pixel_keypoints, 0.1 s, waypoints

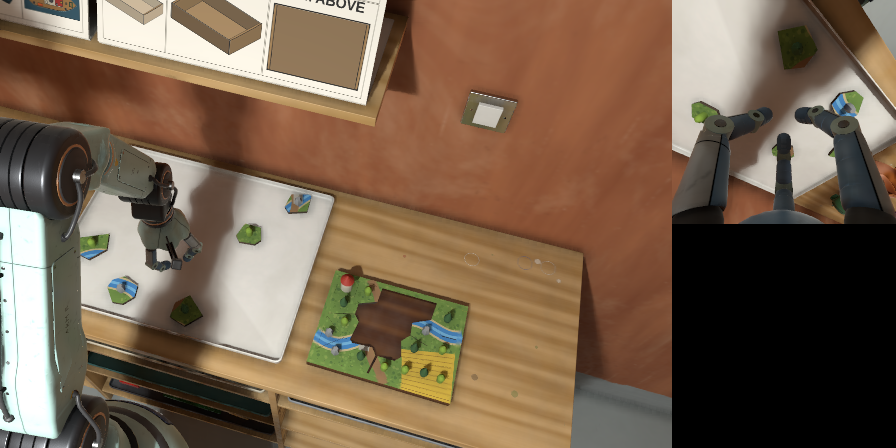R -326 63 1219, -3 52 85, -100 -9 2, 30, tips 0 -24 147, 20 11 147, -20 11 146. Base. Camera 1200, 4 -52 -85

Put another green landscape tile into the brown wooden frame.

R296483508324531509297529507t500499500i501500500m500500500 B500500500
